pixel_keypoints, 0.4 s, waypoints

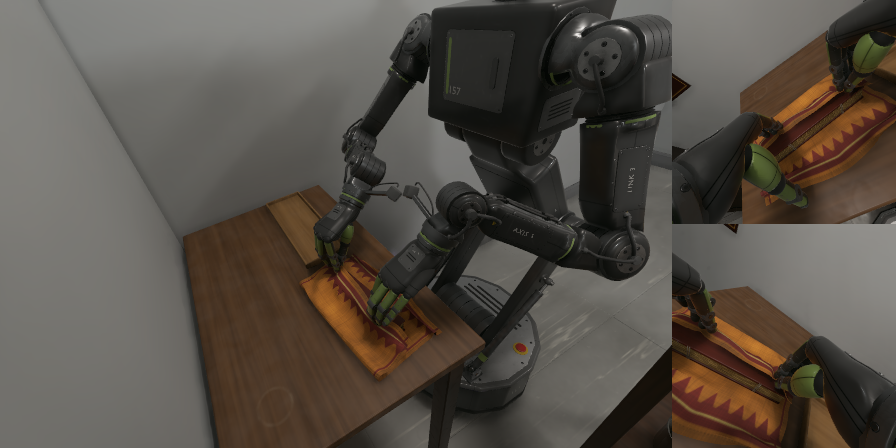R 4 91 708, 5 91 41, -81 27 -52, 0, tips 14 42 126, 21 52 126, 4 48 126, -13 47 121, -27 49 110. L 121 144 618, 8 74 67, 87 -38 30, 96, tips 16 13 123, 21 -106 124, 4 -106 125, -12 -107 121, -28 -104 102. Base. Camera 549, -14 -79 -60

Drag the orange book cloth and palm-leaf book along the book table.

R498485500t502519493i498487495m501495497r500500500l500500500 L563540488582584490534622489t500500500i500500500m500501501r500500500l499499499
